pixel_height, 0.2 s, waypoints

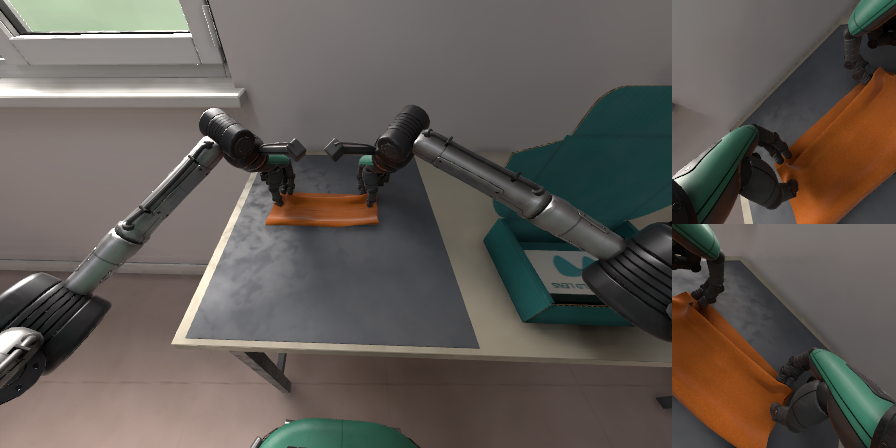R 70 369 423, 1 100 -5, -13 5 99, 28, tips 15 25 124, 24 69 126, 7 69 125, -10 40 66, -21 39 59. L -132 370 432, 0 100 -5, -21 -5 -98, 29, tips 15 -25 124, 24 -69 126, 6 -69 125, -10 -40 66, -21 -39 59. Base. Head 3 34. Camera 395, -1 74 67, 100 1 0

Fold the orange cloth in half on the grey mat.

R367192028500500500501t500499500i499500500m500500500r500500500l500500500 L283190028500500500499t500500500i500500500m500500500r500500500l500500500 B500500500 E501500
